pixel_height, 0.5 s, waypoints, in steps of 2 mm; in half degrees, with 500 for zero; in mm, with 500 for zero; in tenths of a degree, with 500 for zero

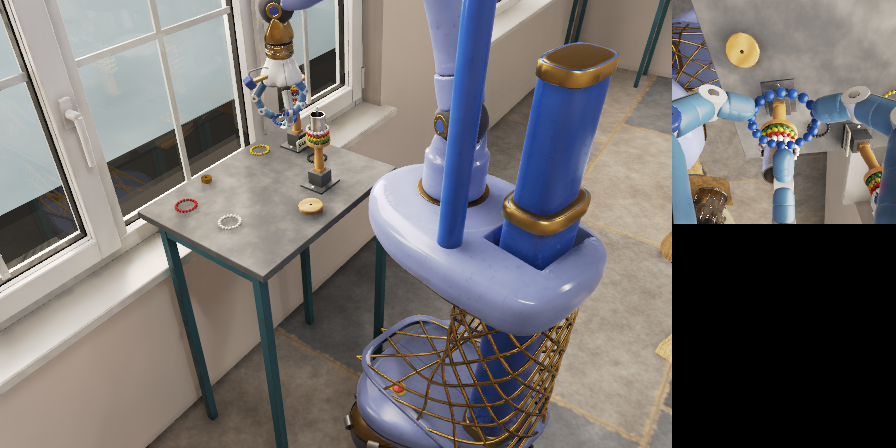R -130 588 1190, -1 100 0, -30 0 95, 48, tips 0 -32 135, 27 16 134, -28 16 134. Base. Camera 1609, -1 60 80, 100 2 0

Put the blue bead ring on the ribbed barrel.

R303102520499501499485t500513494i484491491m519491489 B500500500
